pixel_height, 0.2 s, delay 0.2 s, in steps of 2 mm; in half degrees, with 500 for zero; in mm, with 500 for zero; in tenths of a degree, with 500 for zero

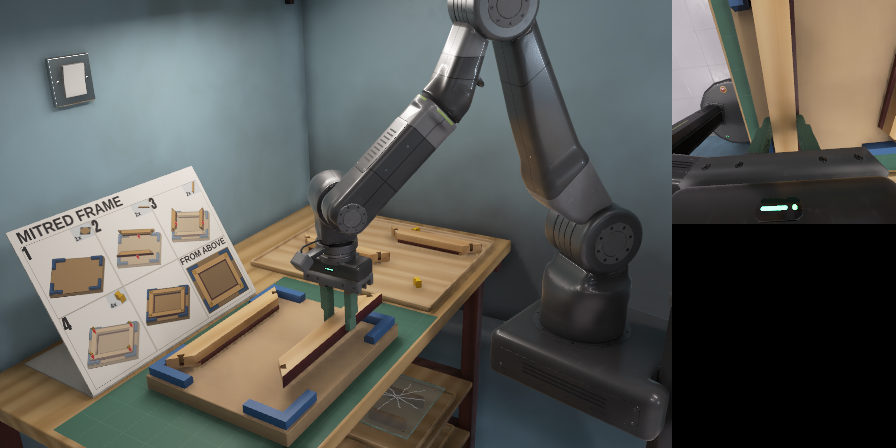R -12 567 978, 1 100 1, -83 0 56, 33. Base. Camera 1470, -1 37 93, 100 3 0

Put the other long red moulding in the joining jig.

R338332445499497501467 B500500500
